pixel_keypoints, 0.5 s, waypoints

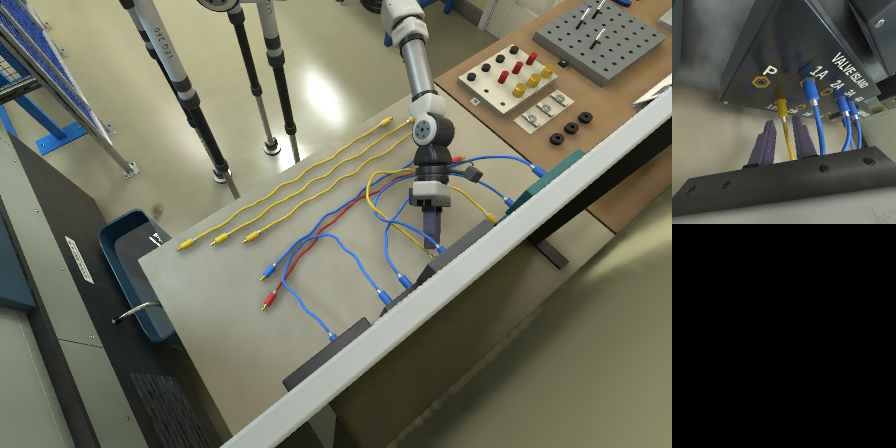R 196 38 728, 0 100 3, -52 2 -85, 24. Base. Camera 769, -1 -43 -90

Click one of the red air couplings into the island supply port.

R609388461611479467605481465 B500500500
